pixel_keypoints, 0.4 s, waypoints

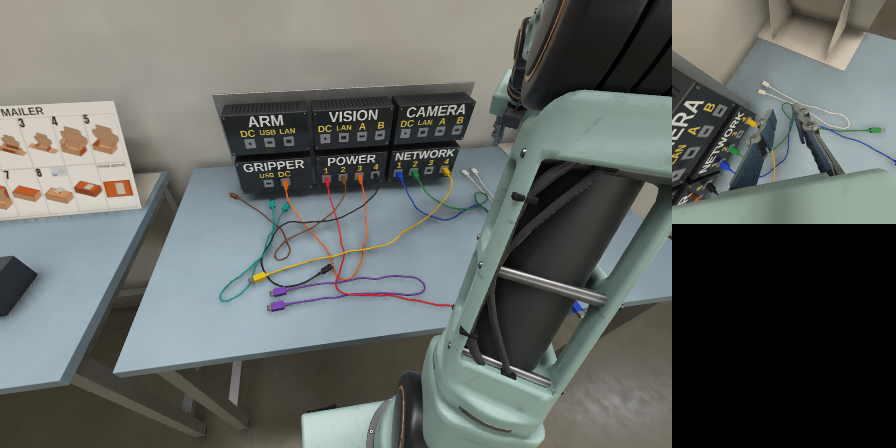R 409 -202 652, 38 23 90, 78 44 -44, 30. Base. Head -8 45. Camera 558, 0 -71 -71

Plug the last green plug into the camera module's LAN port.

R684351519678394495696410478 B500500500 E500501
